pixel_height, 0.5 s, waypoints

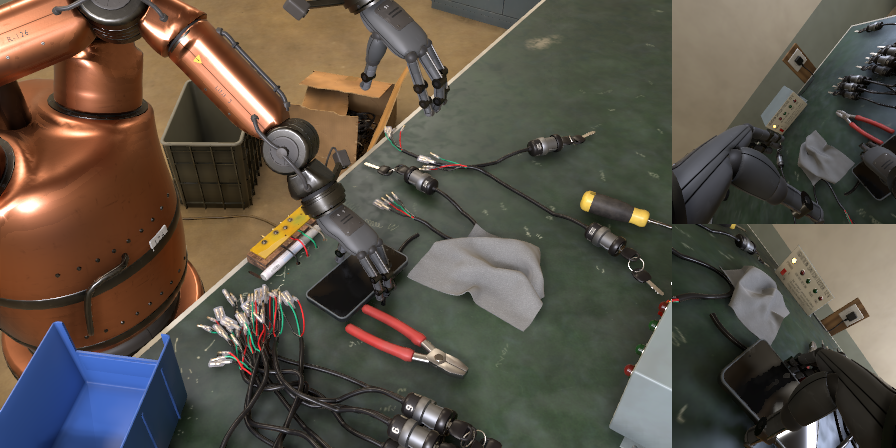R 5 741 677, 5 100 -5, 73 -7 -68, 81, tips 13 -10 103, 17 89 104, 3 89 105, -11 89 102. L 55 474 731, 0 100 0, -79 0 61, 81, tips 13 10 103, 18 -89 104, 3 -89 105, -11 -90 102. Camera 755, -3 69 72, 100 5 0

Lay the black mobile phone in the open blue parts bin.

R363271012499501499479t501524502i500484502m500488501r500490501 L397094280
